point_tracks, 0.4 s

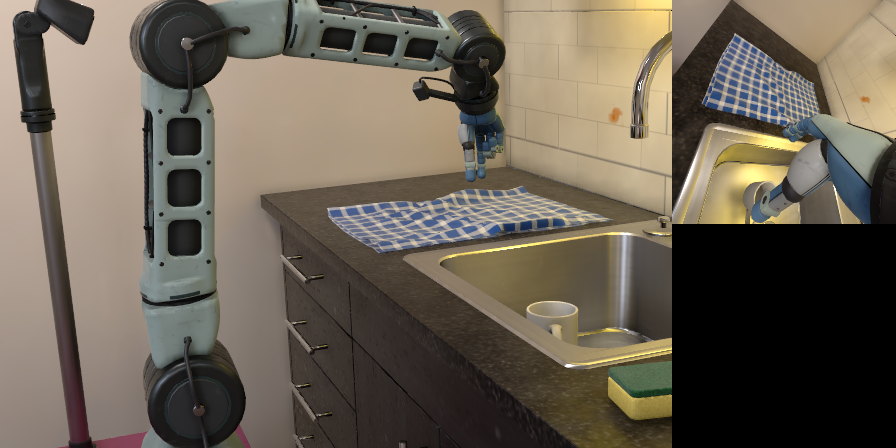R 214 -78 1451, 5 99 11, 24 -12 96, 81, tips 12 -10 103, 20 89 104, 6 90 105, -9 34 55, -18 33 50. Camera 1328, -6 -97 -23
0: (470.3, 94.6, 1.438)
1: (469.9, 174.8, 1.403)
2: (476.2, 170.5, 1.499)
3: (0.012, -0.010, 0.103)
4: (0.020, 0.089, 0.104)
5: (0.006, 0.090, 0.105)
6: (-0.009, 0.034, 0.055)
7: (-0.018, 0.033, 0.050)

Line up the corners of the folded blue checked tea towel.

0: (446.9, 89.5, 1.337)
1: (438.4, 178.1, 1.317)
2: (460.0, 167.3, 1.406)
4: (0.019, 0.089, 0.104)
7: (-0.017, 0.033, 0.049)
